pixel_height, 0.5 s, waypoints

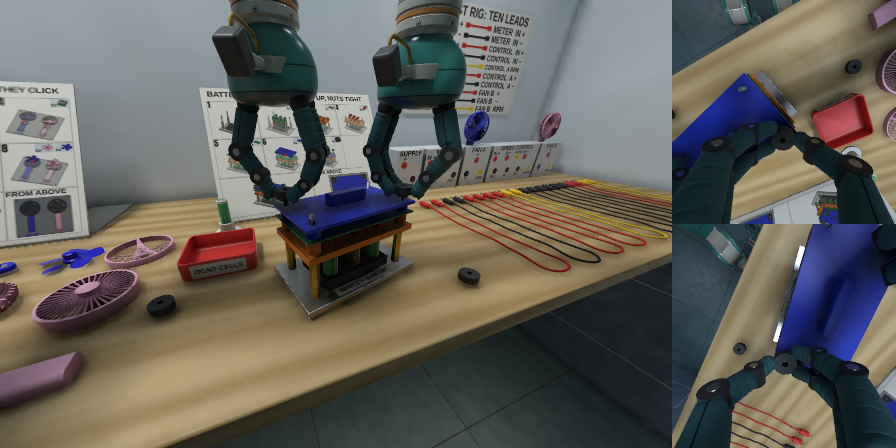R 89 75 283, 0 100 0, -80 0 60, 16, tips 0 -17 145, 12 16 146, -12 15 146. L -63 73 264, 0 100 0, -99 0 16, 17, tips 0 18 145, 12 -15 146, -12 -16 146. Head -6 25. Camera 202, 0 42 91, 100 0 0

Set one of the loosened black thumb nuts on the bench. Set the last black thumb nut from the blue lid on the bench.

R403180130500476500485t500510496i500493497m500495498 L283184131500476500485t500490496i500506498m500506498
